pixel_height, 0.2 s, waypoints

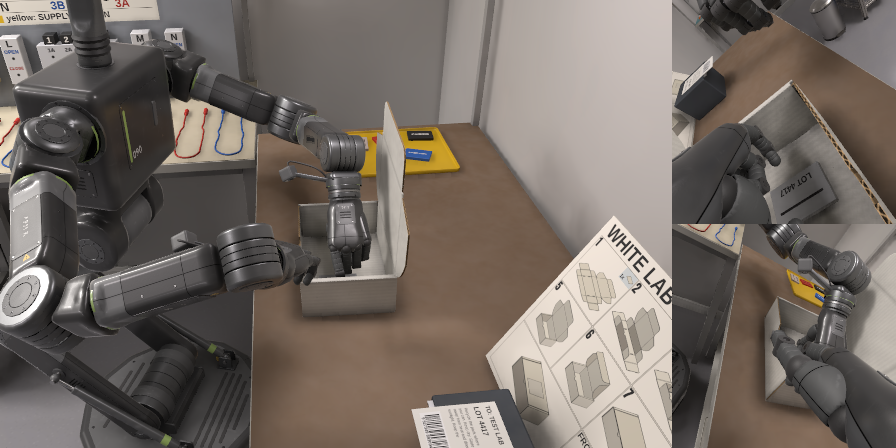R -105 599 699, -6 98 17, 29 -14 95, 0, tips 65 95 80, 23 80 105, 5 84 111, -13 78 106, -32 69 91. L -3 687 863, 0 100 -1, -7 1 100, 37, tips 15 -12 113, 15 -83 114, 7 -43 69, -10 -41 61, -22 -40 54. Base. Camera 720, -1 56 83, 100 1 0

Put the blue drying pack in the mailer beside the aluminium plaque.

R273294120t500500500i500501500m500500499r499501500l500500500 L338252076500500500501t500500500i500500501m500499504r500500501l501501504 B500500500
